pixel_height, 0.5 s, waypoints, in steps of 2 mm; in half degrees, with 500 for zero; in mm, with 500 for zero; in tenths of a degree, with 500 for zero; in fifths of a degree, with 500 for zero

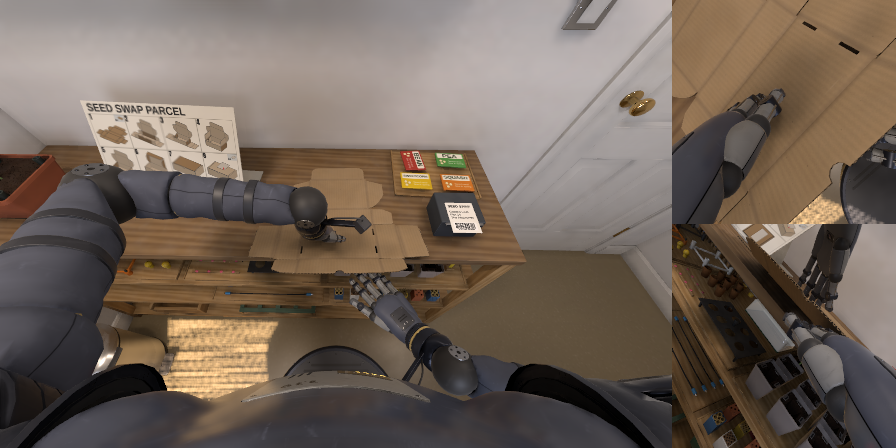R 94 616 151, -20 94 28, -52 -35 78, 28, tips 55 104 74, 26 141 100, 4 154 102, -18 146 94, -40 121 88. L -36 552 256, -9 88 -47, -17 -48 -86, 30, tips 55 -104 74, 27 -143 97, 4 -155 100, -18 -145 98, -40 -123 85. Base. Head 0 56. Camera 1425, 0 83 56, 100 0 0

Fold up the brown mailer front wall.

R372311405501500500501t500500500i501502497m500500500r500503498l500502498 L320258446491499502492t500500500i500500499m501517517r500500501l500500500 B500500500
